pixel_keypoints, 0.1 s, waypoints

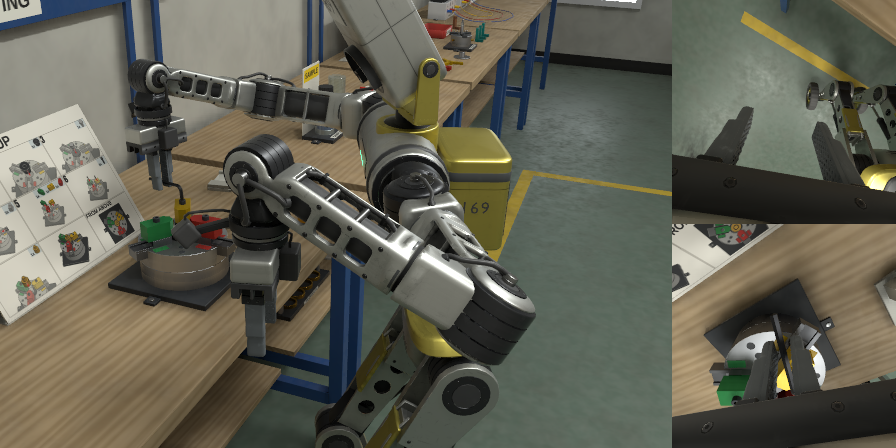R -342 -83 1485, 3 92 39, 61 -32 72, 15. L -89 127 908, -2 90 43, 10 -42 90, 62. Base. Camera 725, 2 -90 -43

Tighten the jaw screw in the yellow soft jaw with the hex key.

R319348501322439504330434497 L423522500432628501419683501 B500500500
